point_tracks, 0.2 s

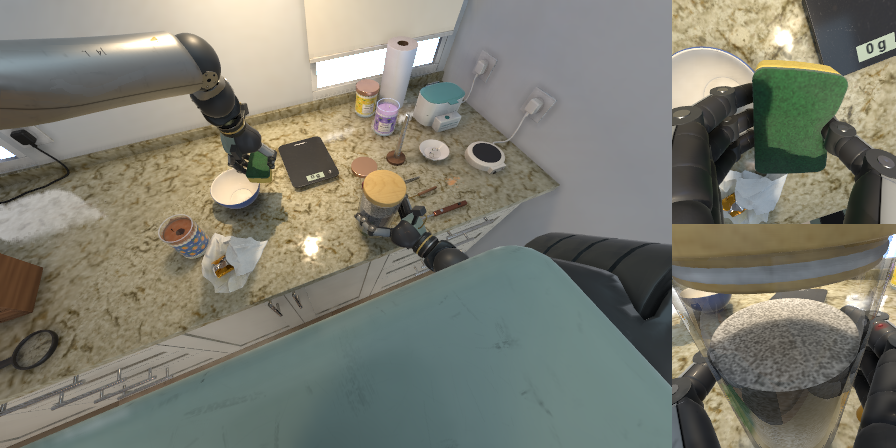R 104 -47 638, -66 -59 46, 75 -57 34, 89, tips 0 -53 145, 23 53 147, 0 54 147, -23 55 147. L -221 -169 672, 5 32 95, 100 4 -7, 48, tips 0 37 145, 23 -29 147, 0 -29 147, -23 -29 147. Camera 642, 0 -51 -86
0: (410.1, 233.1, 0.583)
1: (359.3, 217.1, 0.619)
2: (387.6, 194.7, 0.656)
3: (0.000, -0.053, 0.145)
4: (0.023, 0.053, 0.147)
5: (0.000, 0.054, 0.147)
6: (-0.023, 0.055, 0.147)
10: (238.1, 134.4, 0.559)
11: (268.6, 163.3, 0.670)
12: (244.9, 162.8, 0.675)
13: (0.000, 0.037, 0.145)
14: (0.023, -0.029, 0.147)
15: (0.000, -0.029, 0.147)
16: (-0.023, -0.029, 0.147)

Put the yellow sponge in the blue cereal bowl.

0: (410.4, 232.8, 0.581)
1: (361.4, 215.2, 0.620)
2: (385.9, 195.8, 0.652)
3: (0.000, -0.031, 0.144)
4: (0.023, 0.039, 0.147)
5: (0.000, 0.041, 0.147)
6: (-0.023, 0.042, 0.147)
10: (224.7, 132.3, 0.556)
11: (253.8, 163.0, 0.667)
12: (235.1, 163.6, 0.669)
13: (0.000, 0.032, 0.145)
14: (0.023, -0.027, 0.146)
15: (0.000, -0.026, 0.147)
16: (-0.023, -0.027, 0.147)
